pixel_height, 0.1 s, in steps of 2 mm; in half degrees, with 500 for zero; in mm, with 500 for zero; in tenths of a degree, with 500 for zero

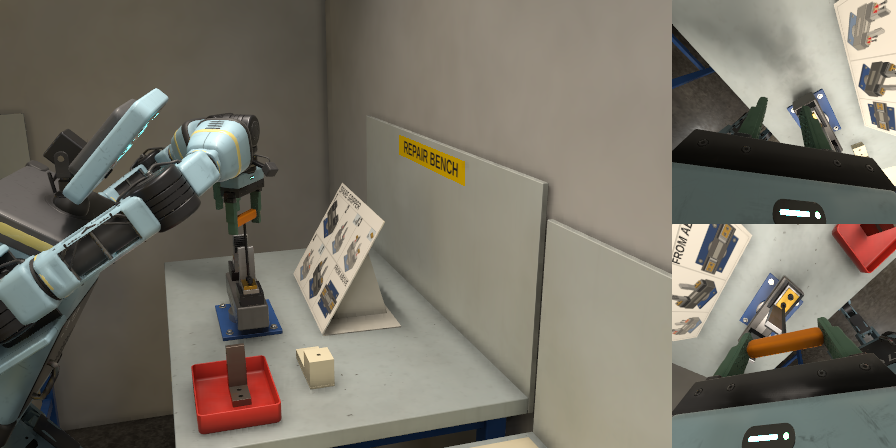R -212 415 1463, 0 100 1, -39 1 -92, 89. L -296 446 1744, 0 100 0, 86 0 -51, 46. Base. Camera 1546, -1 28 96, 100 2 0

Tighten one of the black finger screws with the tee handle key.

R244222566499554500490 L227205550 B500500500
